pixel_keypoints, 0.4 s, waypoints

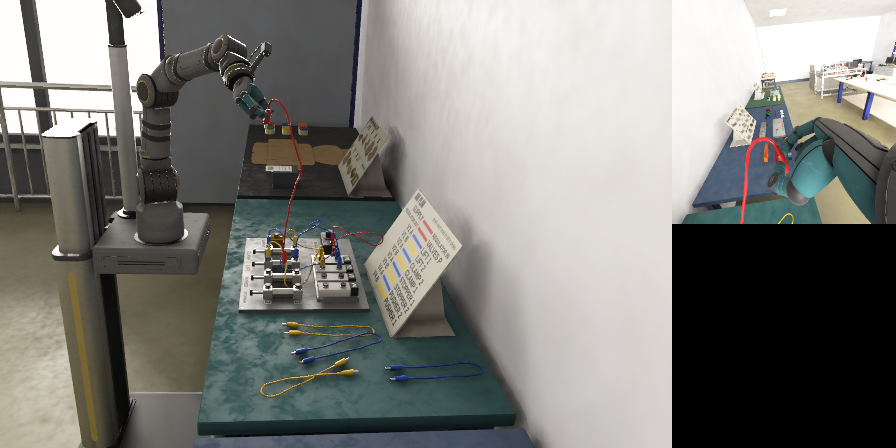R -139 -218 1171, 68 73 1, -35 34 -87, 2, tips 15 28 90, 18 48 92, 6 38 53. Base. Camera 832, 6 -92 -39

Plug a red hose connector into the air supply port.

R388261517431317508427319513t502506497i499493495m500500500 B500500500
